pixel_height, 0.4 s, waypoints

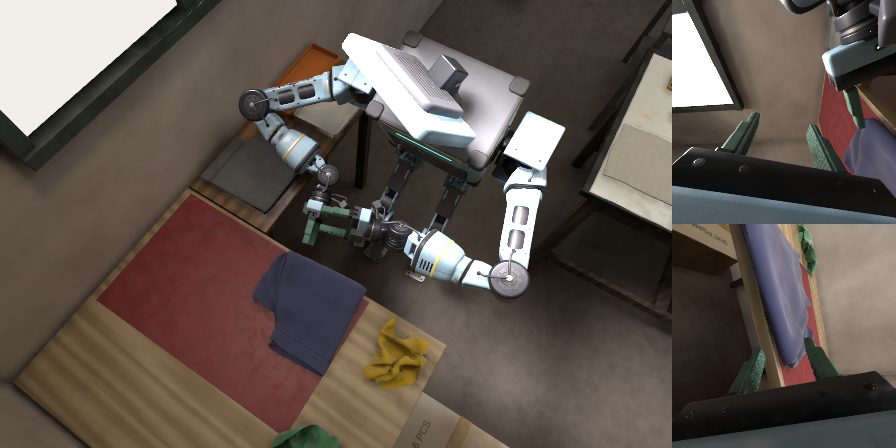R -86 1320 581, -28 37 -89, -20 -93 -32, 55. L -32 1166 579, -97 -5 23, -12 95 -28, 66. Base. Camera 1364, 0 90 44, 100 0 0

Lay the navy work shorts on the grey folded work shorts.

R308240044500500500500 L328237162529462497501
